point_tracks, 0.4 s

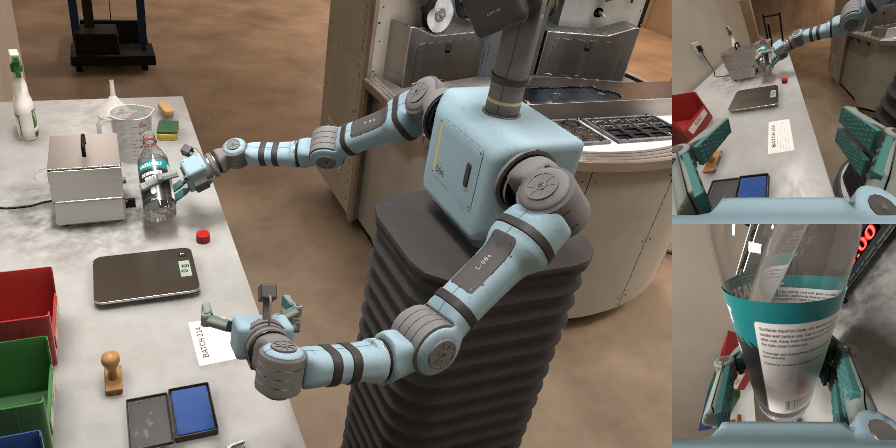R -451 -73 1498, -87 45 -19, 3 43 90, 70. L -150 139 1019, -33 -23 91, 94 4 35, 120. Camera 870, 9 -84 -53
0: (195.5, 171.6, 1.521)
1: (145.0, 184.0, 1.457)
2: (155.9, 201.6, 1.538)
10: (260.8, 335.5, 0.909)
11: (285.4, 306.1, 1.043)
12: (202.2, 306.8, 0.994)

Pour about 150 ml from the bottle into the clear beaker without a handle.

0: (195.5, 171.3, 1.522)
1: (145.3, 183.0, 1.459)
2: (155.6, 201.8, 1.530)
10: (269.5, 335.7, 0.919)
11: (288.6, 294.6, 1.048)
12: (206.7, 306.3, 0.996)
